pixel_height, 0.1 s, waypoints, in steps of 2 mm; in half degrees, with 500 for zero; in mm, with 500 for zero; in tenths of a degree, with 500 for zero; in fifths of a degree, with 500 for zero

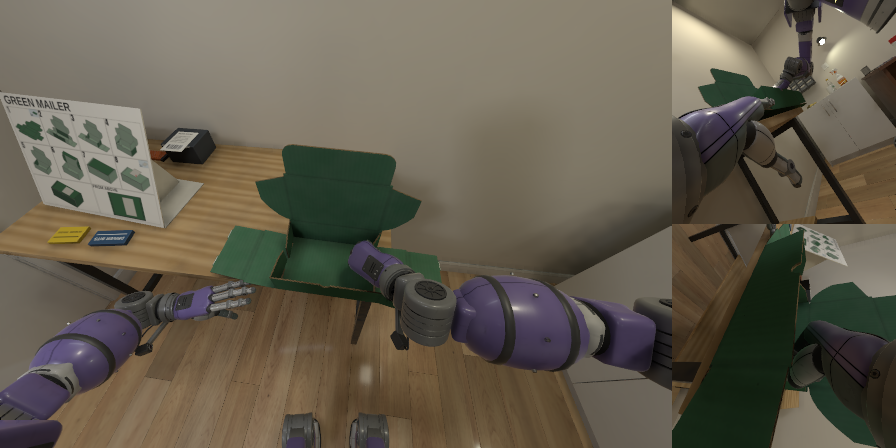R 82 464 266, 26 71 66, -88 -10 46, 0, tips 11 47 121, 16 57 127, 7 45 63, -10 43 56. L -241 576 174, 76 65 10, -64 76 -9, 96, tips 15 -2 124, 26 -141 101, 4 -151 105, -18 -143 100. Base. Head 0 52. Camera 1307, 0 79 62, 100 0 0

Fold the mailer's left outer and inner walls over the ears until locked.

R370256420498500499500t508533480i511451468m500500500r500500500 L236304375500500500500t500500500i500497496m500500500r501496495 B500501500 E500500
